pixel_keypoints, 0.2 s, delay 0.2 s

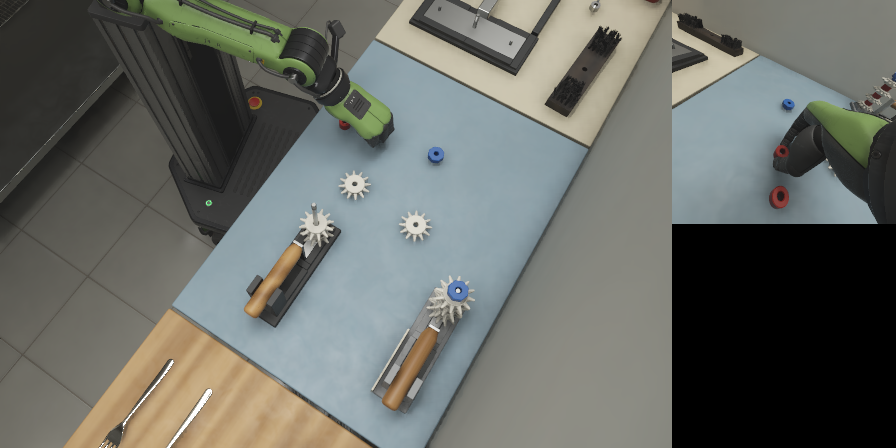R 68 -175 1030, 13 20 97, 82 53 -22, 8, tips 15 31 124, 15 64 125, 6 44 71, -10 40 63. Base. Camera 916, -1 -36 -93

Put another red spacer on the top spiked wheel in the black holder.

R524309440526348447535357448t500508498i501491498m500500496r500500495 B500500500
